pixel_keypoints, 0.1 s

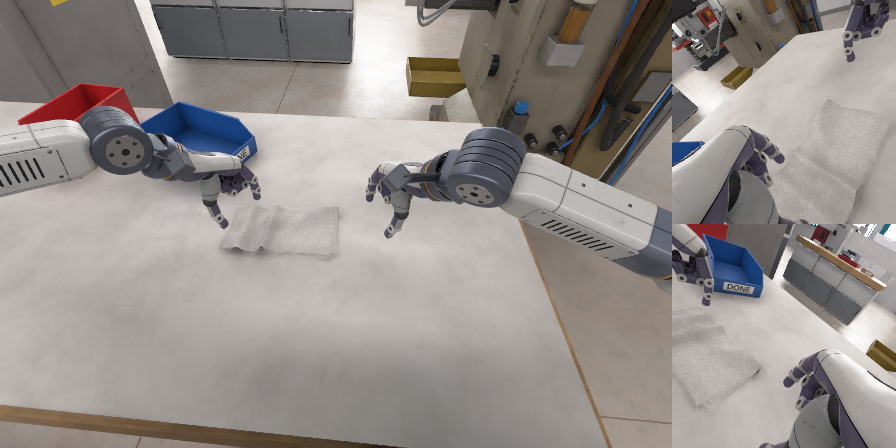R 77 -20 577, -25 63 73, -33 -77 55, 45, tips 15 6 124, 15 88 125, 6 43 75, -10 41 66, -22 39 60. L -176 -31 604, 19 72 67, -58 63 -51, 45, tips 15 -6 124, 15 -88 126, 7 -43 74, -10 -40 66, -21 -39 60. Base. Camera 484, 0 -68 -73

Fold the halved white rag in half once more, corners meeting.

R543398514522498507516457515t500500500i500500500m500500500r500500500l500500500 L369388501391491492411453508t500500500i500500500m500500500r500500500l500500500 B500500500
